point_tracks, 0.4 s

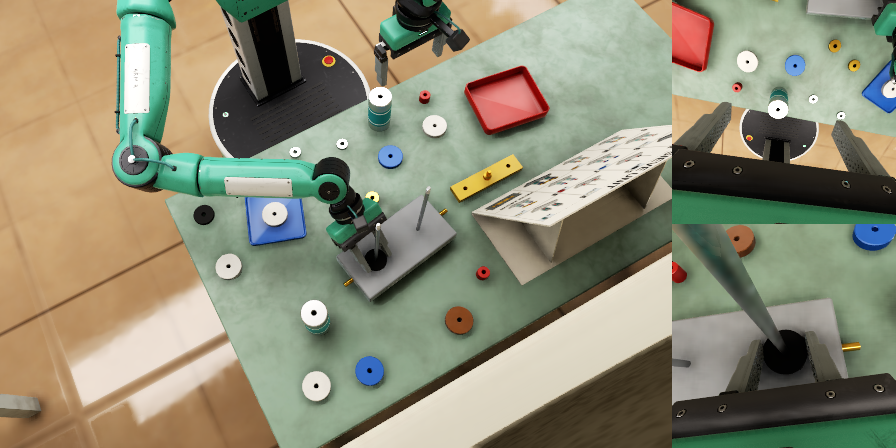R 84 72 1151, 45 75 49, -78 59 -19, 46. L 135 -293 997, 5 36 93, -86 49 -14, 110. Base. Camera 1155, -5 -36 -93
0: (350.0, 214.1, 1.093)
1: (386.8, 247.9, 1.157)
2: (362.9, 266.8, 1.145)
10: (414.9, 15.6, 0.885)
11: (378.7, 78.4, 0.987)
12: (438.6, 46.5, 1.006)
base: (0.000, 0.000, 0.000)

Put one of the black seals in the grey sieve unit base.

0: (350.1, 214.6, 1.093)
1: (390.5, 245.5, 1.159)
2: (359.3, 270.2, 1.143)
10: (414.7, 15.5, 0.885)
11: (378.5, 78.3, 0.987)
12: (438.4, 46.4, 1.006)
